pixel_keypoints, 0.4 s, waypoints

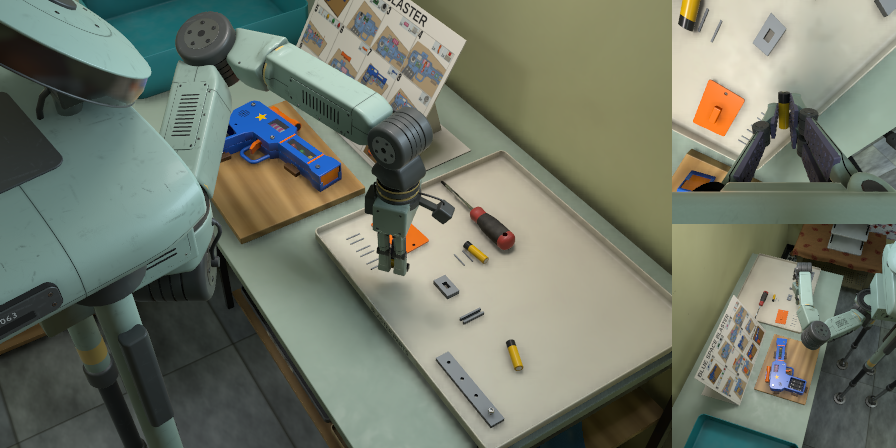R 95 55 1264, 2 71 71, -35 67 -66, 13. Base. Camera 1004, -3 -71 -71

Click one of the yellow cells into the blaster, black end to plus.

R542421492540494493538507500 B499500500
